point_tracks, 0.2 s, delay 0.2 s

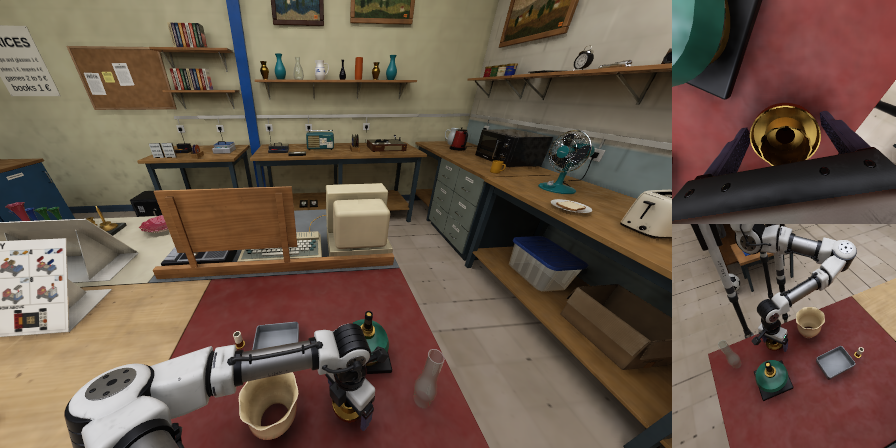R 30 432 579, 1 87 49, 67 36 -65, 96. Base. Camera 1505, 0 -87 -49
0: (348.4, 374.9, 0.520)
1: (331.3, 383.8, 0.616)
2: (365.5, 424.9, 0.541)
base: (0.000, 0.000, 0.000)

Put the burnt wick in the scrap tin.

0: (348.6, 371.9, 0.512)
1: (331.3, 381.2, 0.609)
2: (366.0, 422.6, 0.533)
